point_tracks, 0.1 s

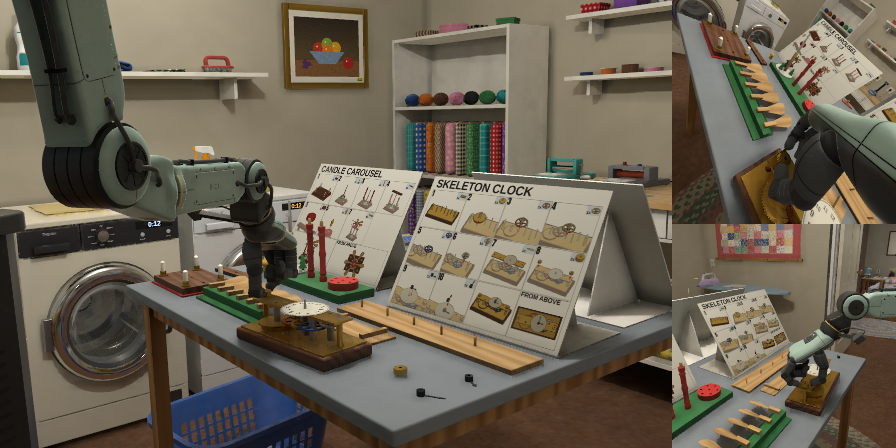R -129 134 1296, 3 99 16, 30 -16 94, 15, tips 22 32 129, 23 81 130, 8 52 89, -13 48 80. Base. Camera 415, -3 -99 -16
0: (262.8, 231.3, 1.277)
1: (262.3, 296.8, 1.280)
2: (269.7, 292.1, 1.313)
3: (0.022, 0.032, 0.129)
4: (0.023, 0.081, 0.130)
5: (0.008, 0.052, 0.089)
6: (-0.013, 0.048, 0.080)
base: (0.000, 0.000, 0.000)

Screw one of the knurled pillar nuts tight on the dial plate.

0: (263.6, 231.0, 1.277)
1: (264.6, 296.5, 1.280)
2: (268.5, 291.5, 1.314)
3: (0.023, 0.033, 0.128)
6: (-0.013, 0.048, 0.079)
